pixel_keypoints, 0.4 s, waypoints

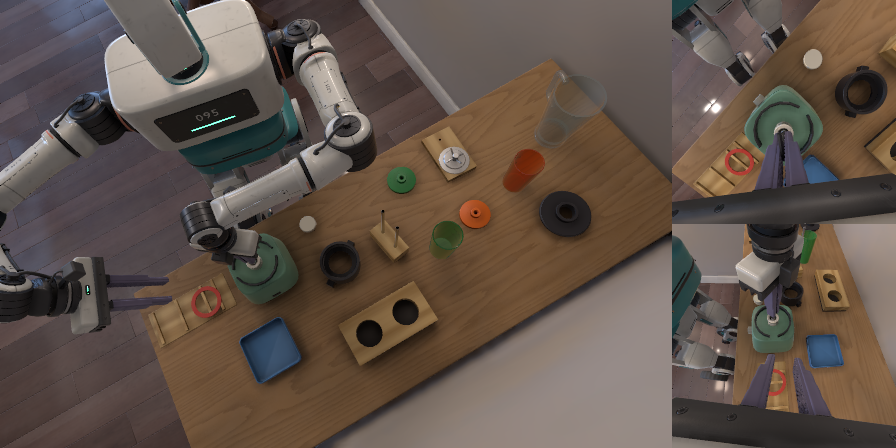R -361 139 843, 61 8 79, 30 90 -33, 30. L -206 78 952, 11 31 94, 98 11 -15, 4. Base. Camera 1067, -11 -31 -95

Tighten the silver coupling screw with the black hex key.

R266602500 L394528501415544503409551497 B500500500
